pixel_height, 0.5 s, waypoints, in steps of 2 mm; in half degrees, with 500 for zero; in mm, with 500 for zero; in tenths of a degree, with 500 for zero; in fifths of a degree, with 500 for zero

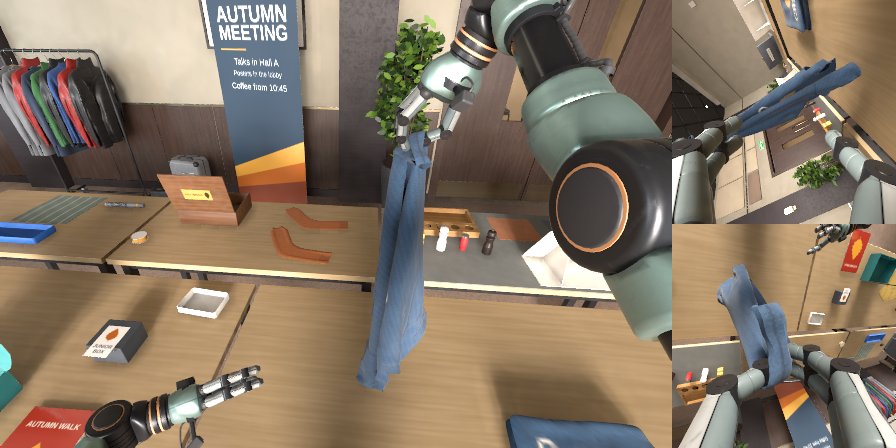R 131 167 541, -37 89 26, -93 -36 -9, 0, tips 0 -7 143, 12 8 145, -12 10 145. L -169 599 373, 90 5 43, -26 85 45, 91, tips 0 55 146, 12 -54 147, -12 -54 147. Base. Head 6 32. Camera 1700, 0 53 85, 100 0 0

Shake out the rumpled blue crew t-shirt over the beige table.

R410141767485538511500t500520489i500484492m500484492 L251379550500500500501t500500500i500500500m500500500 B500500500
